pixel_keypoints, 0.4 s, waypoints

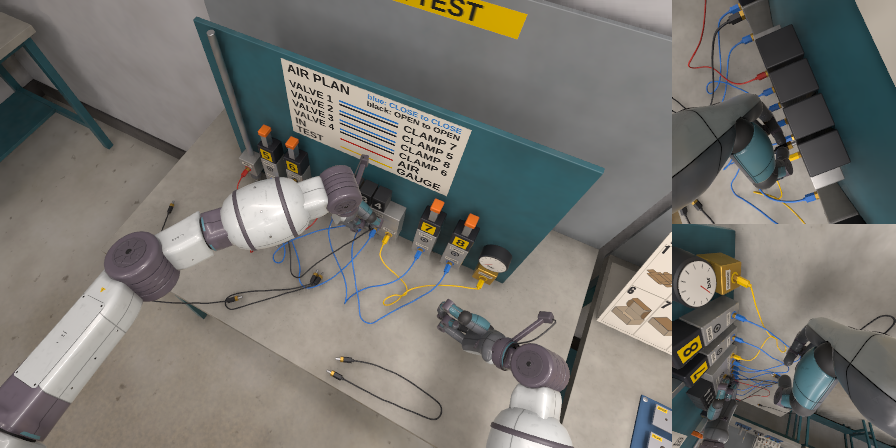R 237 193 990, -76 -55 36, 6 48 87, 8, tips 24 38 133, 26 79 136, 9 54 93. L 99 8 1145, 71 44 55, 63 -4 -78, 0, tips 25 -44 134, 27 -70 136, 9 -56 80. Base. Camera 1949, -3 -47 -88

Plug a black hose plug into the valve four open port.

R645672501601618498599625504t500499500i500500500m500500499 L505470503539499504534499504t504479488i504521486m500500499 B500500500
